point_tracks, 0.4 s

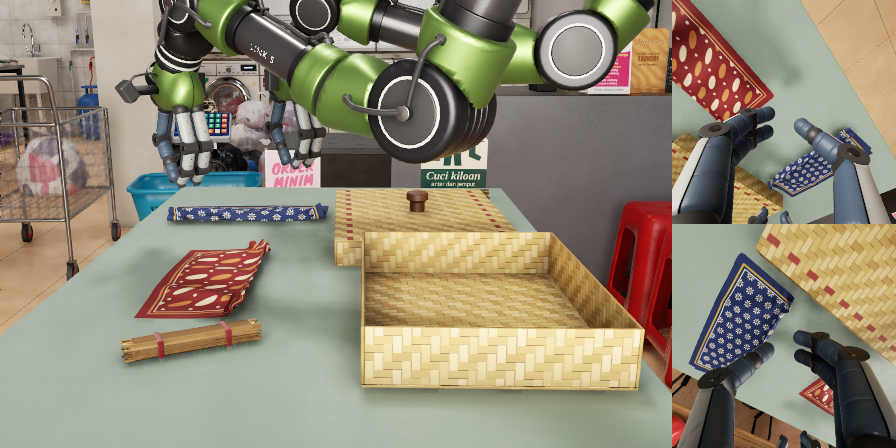R -65 -104 1119, 1 97 26, 66 19 -73, 21, tips 0 -19 146, 12 19 147, -12 18 146. L -211 -70 995, 1 97 25, -66 -18 73, 21, tips 0 20 146, 12 -18 147, -12 -19 147. Base. Camera 1088, -1 -97 -25
0: (290.7, 75.4, 1.088)
1: (284.4, 153.6, 1.134)
2: (300.8, 156.8, 1.104)
3: (0.000, -0.019, 0.146)
4: (0.012, 0.019, 0.147)
5: (-0.012, 0.018, 0.146)
10: (174.5, 81.9, 0.964)
11: (172.4, 169.5, 1.010)
12: (187.8, 173.5, 0.980)
13: (0.000, 0.020, 0.146)
14: (0.012, -0.018, 0.147)
15: (-0.012, -0.019, 0.147)
base: (0.000, 0.000, 0.000)

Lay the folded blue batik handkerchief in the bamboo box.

0: (291.4, 75.3, 1.089)
1: (285.0, 153.4, 1.135)
2: (301.5, 156.6, 1.105)
4: (0.012, 0.018, 0.147)
5: (-0.012, 0.019, 0.147)
10: (175.4, 81.4, 0.965)
11: (173.2, 168.9, 1.010)
12: (188.6, 173.0, 0.980)
13: (0.000, 0.020, 0.145)
base: (-0.001, 0.008, -0.024)
